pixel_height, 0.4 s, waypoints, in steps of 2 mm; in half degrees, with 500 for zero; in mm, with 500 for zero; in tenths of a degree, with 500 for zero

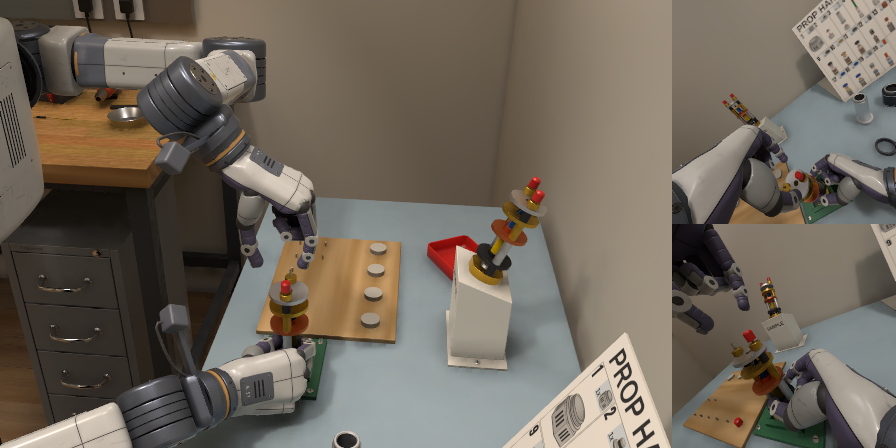R -58 611 744, 15 36 92, 99 -12 -11, 7, tips 22 32 123, 17 63 125, 7 44 66, -10 42 59, -21 40 53. L -60 467 733, 4 100 -1, -99 4 11, 28, tips 15 -14 124, 15 -70 125, 7 -44 75, -10 -40 66, -21 -39 60. Base. Camera 1475, 0 50 87, 100 -1 0

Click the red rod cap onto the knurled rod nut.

R288353425498500503501t493498500i498499500m500500502r500499502l500500502 L285264499500500498483t500487500i501508499m500500499r500500500l501500500 B500500500
